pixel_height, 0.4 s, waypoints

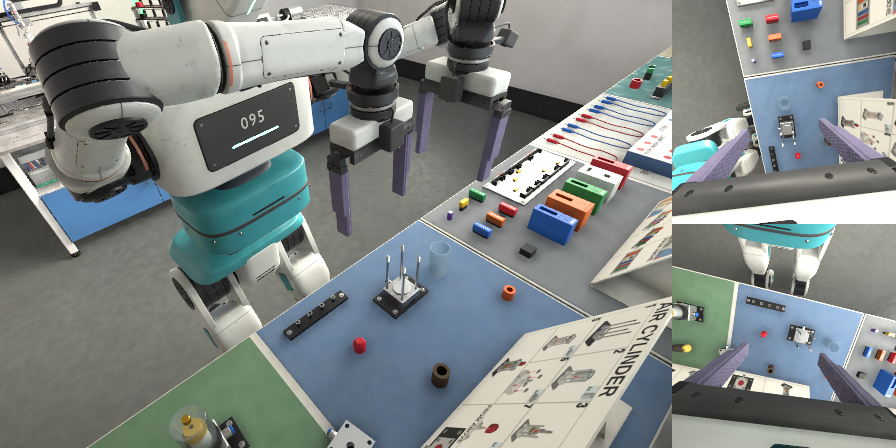R 36 389 500, 0 100 0, 71 0 71, 128. L 188 377 615, -3 100 -2, 65 1 -76, 128. Base. Camera 684, -4 65 76, 100 7 0

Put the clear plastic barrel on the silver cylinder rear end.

R372205295 L452157309502500496500 B500500500
